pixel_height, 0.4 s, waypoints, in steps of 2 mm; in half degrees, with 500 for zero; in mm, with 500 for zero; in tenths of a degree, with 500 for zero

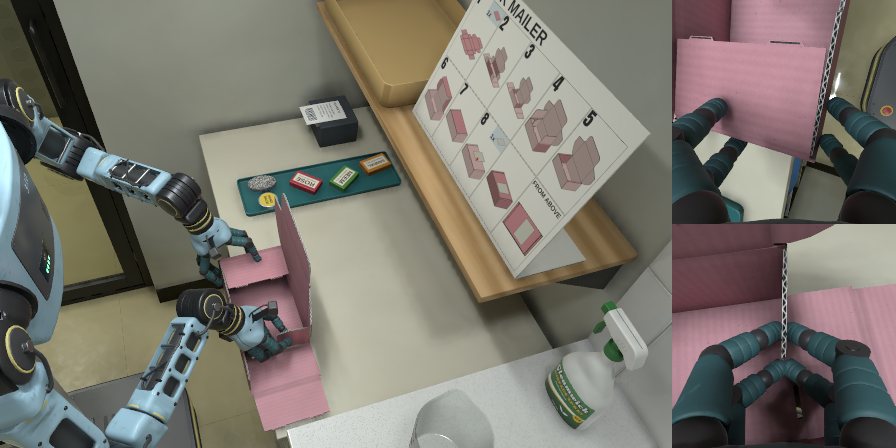R -58 1079 552, 62 78 11, 19 -1 -98, 0, tips 20 -6 129, 19 6 129, -19 5 128, -19 -4 128. L -167 1043 715, 42 90 -12, -84 34 -42, 81, tips 19 44 131, 19 -54 128, -19 -42 131, -19 42 131. Base. Camera 1906, 4 78 63, 100 -6 0

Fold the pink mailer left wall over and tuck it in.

R279342410499500501500t499516491i500474483m500475483r500524484 L235267423518503529491t500503500i500514505m500494500r500506500 B500500500
